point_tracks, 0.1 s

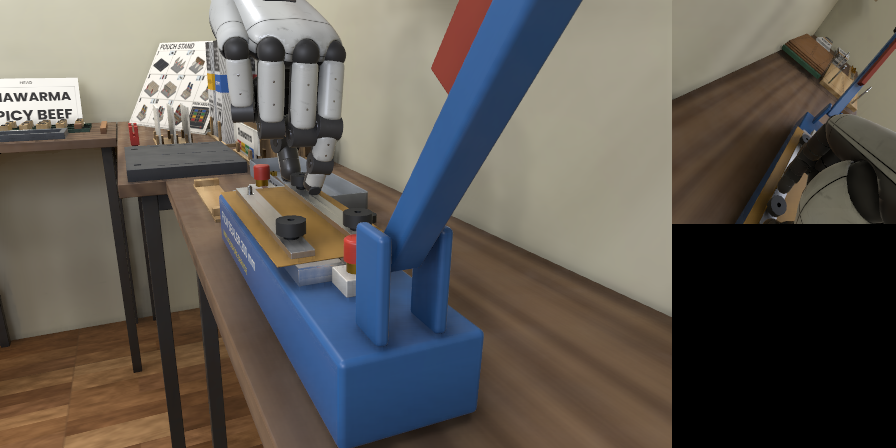R -35 -57 514, 0 95 31, 47 27 -84, 18, tips 21 39 176, 21 96 178, 10 60 99, -14 57 88, -30 55 80. Base. Camera 205, 0 -95 -31
0: (297.4, 41.2, 0.477)
1: (293.0, 163.5, 0.530)
2: (308.1, 170.0, 0.498)
3: (0.021, 0.039, 0.176)
4: (0.021, 0.096, 0.178)
5: (0.010, 0.060, 0.099)
6: (-0.014, 0.057, 0.088)
7: (-0.030, 0.055, 0.080)
base: (0.000, 0.000, 0.000)

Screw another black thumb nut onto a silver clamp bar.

0: (297.4, 41.0, 0.477)
1: (292.5, 163.4, 0.529)
2: (308.5, 169.8, 0.498)
3: (0.021, 0.039, 0.177)
4: (0.022, 0.094, 0.178)
5: (0.009, 0.060, 0.103)
6: (-0.014, 0.057, 0.091)
7: (-0.030, 0.054, 0.082)
